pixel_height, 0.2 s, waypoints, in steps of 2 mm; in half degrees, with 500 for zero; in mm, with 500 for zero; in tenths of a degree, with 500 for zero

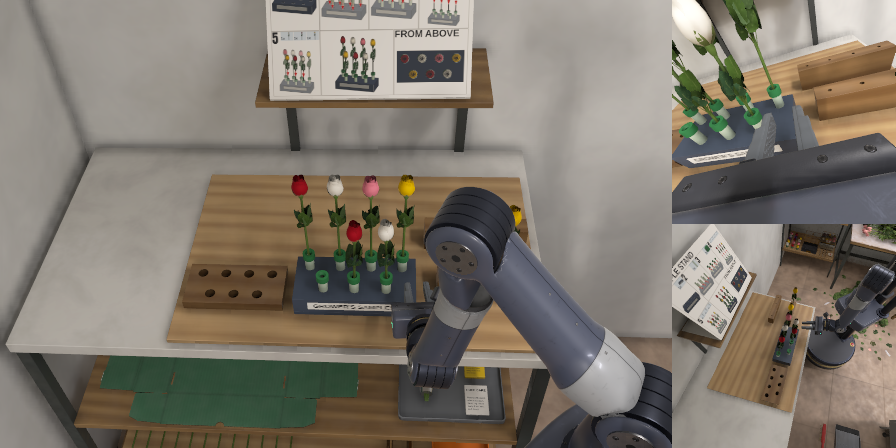R 103 1089 869, -3 29 96, 100 0 3, 24. Base. Camera 2014, -3 72 69, 100 5 0

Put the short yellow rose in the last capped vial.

R435289462501500500500 B500500500
